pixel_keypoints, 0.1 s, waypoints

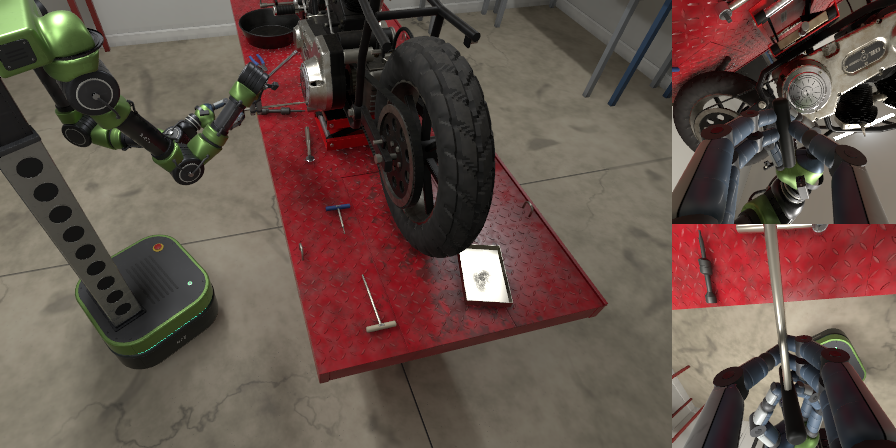R -286 -405 1580, -9 44 89, 23 88 -41, 0, tips 0 -4 144, 12 2 146, -12 2 146. L -341 -393 1576, 97 -16 18, -18 -98 9, 10, tips 0 13 144, 12 -16 146, -12 -11 146. Base. Camera 1906, 2 -65 -76

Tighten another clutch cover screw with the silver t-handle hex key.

R416292499419323501420334498t500510496i500493497m500492497 L370339500404329500404336500t500499500i500501500m500500501 B500501500
